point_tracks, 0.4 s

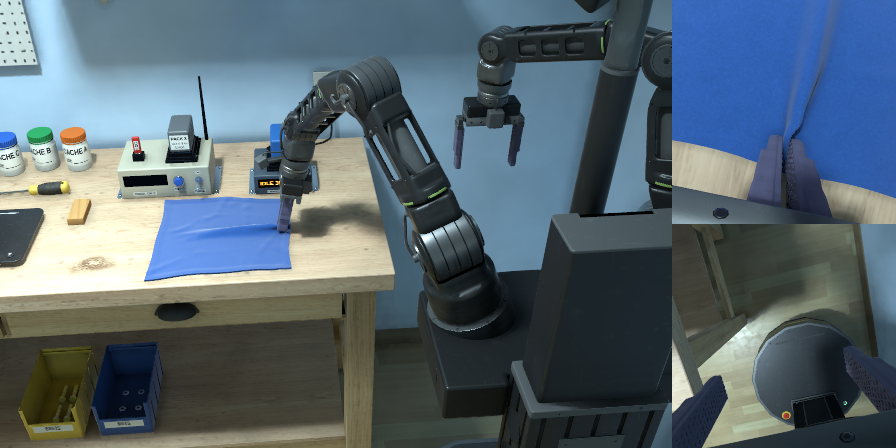R 327 -140 1566, 1 82 57, 100 -5 6, 110. L -127 0 1703, -20 81 55, -9 -57 82, 7. Camera 994, -1 -82 -57
0: (490.0, 109.5, 1.498)
1: (454.6, 160.9, 1.562)
2: (512.8, 158.0, 1.570)
10: (290.3, 180.6, 1.637)
11: (281.6, 219.9, 1.714)
12: (281.9, 226.3, 1.692)

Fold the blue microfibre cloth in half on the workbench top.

0: (490.0, 109.6, 1.498)
1: (454.5, 160.8, 1.562)
2: (512.7, 158.0, 1.570)
10: (330.6, 180.2, 1.638)
11: (320.3, 219.8, 1.713)
12: (321.0, 225.7, 1.693)
